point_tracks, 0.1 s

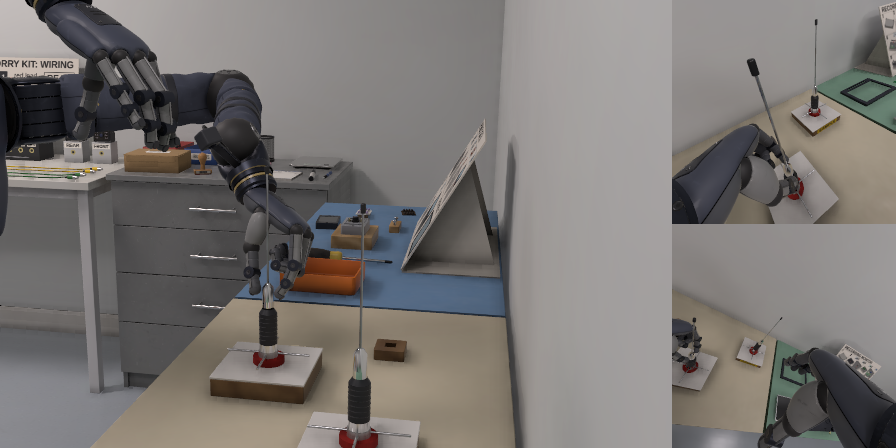R -224 -96 837, -1 97 23, 89 11 -43, 96, tips 15 -12 123, 21 106 124, 4 106 125, -13 107 122, -28 104 102. L -88 82 1040, -19 97 -18, -92 -11 38, 10, tips 15 -29 124, 15 -65 125, 6 -43 72, -10 -40 64, -22 -39 59. Camera 450, 1 -97 -23
0: (116.6, 13.6, 0.809)
1: (80.7, 128.2, 0.862)
2: (166.6, 135.3, 0.812)
3: (0.015, -0.012, 0.123)
4: (0.021, 0.106, 0.124)
5: (0.004, 0.106, 0.125)
6: (-0.013, 0.107, 0.122)
7: (-0.028, 0.104, 0.102)
10: (285.8, 197.5, 1.061)
11: (257.5, 284.2, 1.045)
12: (277.8, 287.4, 1.034)
13: (0.015, -0.029, 0.124)
14: (0.015, -0.065, 0.125)
15: (0.006, -0.043, 0.072)
16: (-0.010, -0.040, 0.064)
17: (-0.022, -0.039, 0.059)

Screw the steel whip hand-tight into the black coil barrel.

0: (116.8, 13.9, 0.809)
1: (80.8, 128.5, 0.862)
2: (166.9, 135.6, 0.812)
10: (273.5, 196.9, 1.065)
11: (256.4, 285.5, 1.041)
12: (279.3, 286.4, 1.039)
14: (0.016, -0.064, 0.125)
15: (0.006, -0.043, 0.074)
16: (-0.010, -0.040, 0.066)
17: (-0.021, -0.039, 0.060)
